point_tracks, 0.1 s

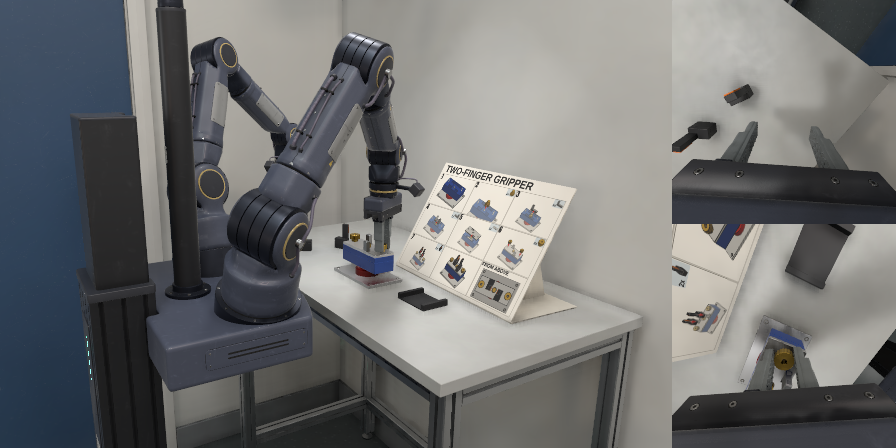R 110 50 1363, 0 97 25, -51 21 -84, 24. L -142 -39 1692, 0 97 25, -84 -13 52, 66. Base. Camera 1326, 0 -97 -24
0: (382.6, 194.5, 1.333)
1: (385.4, 241.8, 1.381)
2: (377.3, 246.3, 1.344)
10: (285.9, 169.4, 1.662)
11: (275.2, 208.0, 1.715)
12: (298.6, 211.5, 1.669)
base: (0.000, 0.000, 0.000)

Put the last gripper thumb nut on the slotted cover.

0: (381.9, 196.1, 1.333)
1: (384.4, 245.1, 1.367)
2: (377.2, 246.3, 1.357)
10: (285.9, 169.3, 1.662)
11: (275.3, 207.9, 1.714)
12: (298.6, 211.5, 1.669)
